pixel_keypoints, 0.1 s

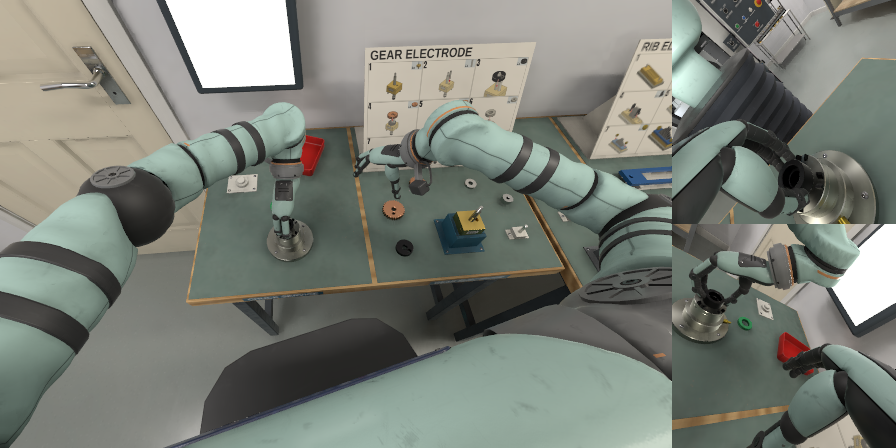R 87 -87 579, -2 51 86, -79 -54 30, 81, tips 13 -10 103, 20 89 104, 6 89 105. L -111 0 607, -3 53 85, -2 -85 53, 28, tips 13 -19 104, 20 -60 105, 5 -60 105. Base. Head -17 56. Camera 1426, 2 -51 -86

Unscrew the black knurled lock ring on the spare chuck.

R550372500560455500521420500t500500500 L439447499446490491451507507t502484496i499508498m500510497 B500500500 E501500
